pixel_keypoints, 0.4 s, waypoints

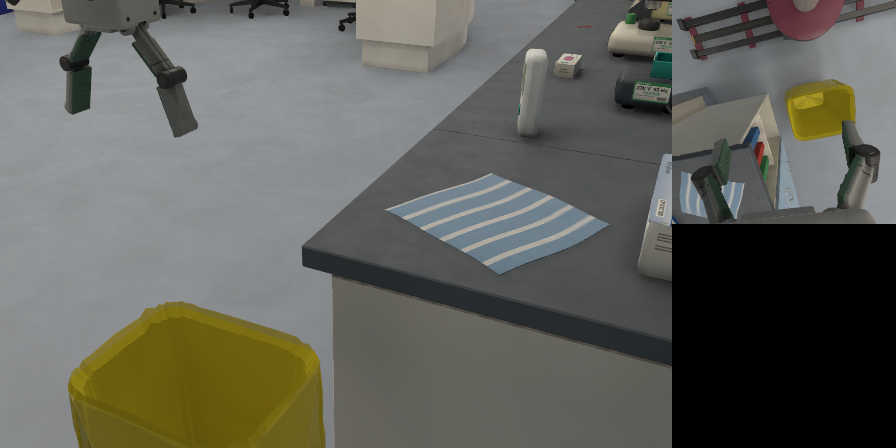R -210 -103 681, 1 88 47, -87 -22 45, 126. Base. Camera 1295, -1 -88 -47

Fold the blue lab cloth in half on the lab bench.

R276165499350366499245332499 B502446501
